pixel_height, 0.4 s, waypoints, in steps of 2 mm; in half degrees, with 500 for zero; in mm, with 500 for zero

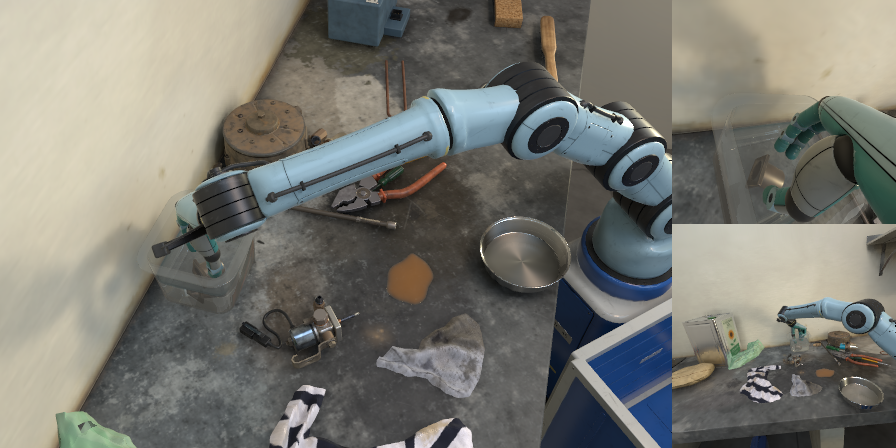R -214 903 692, 0 100 0, -48 0 88, 44, tips 18 25 148, 28 87 149, 8 87 149, -12 48 79, -25 46 71. Camera 1826, 0 77 64, 100 1 0

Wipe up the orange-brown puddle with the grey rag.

R210223504500481500492t500504500i500496500m500495500r500500500l500500500
